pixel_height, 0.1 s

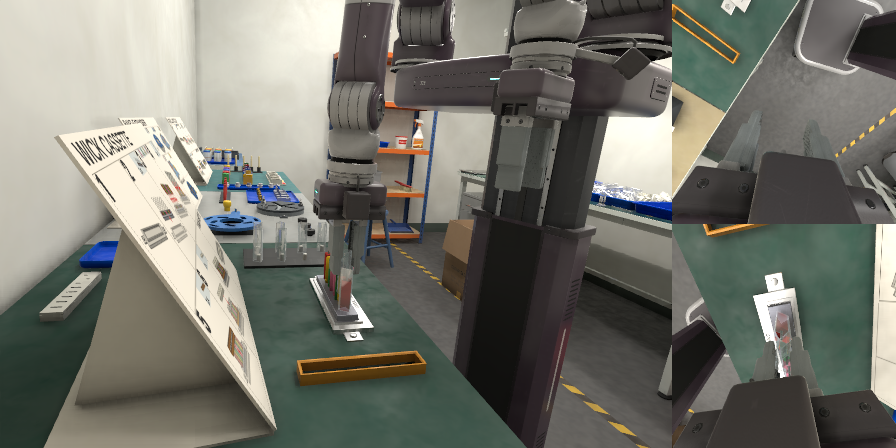R 25 201 561, 0 100 0, -97 0 -24, 18. L 232 52 495, 0 100 0, 76 0 65, 50. Base. Camera 284, 2 24 97, 100 -6 0

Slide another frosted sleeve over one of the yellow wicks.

R343265081500500500496 L520178232
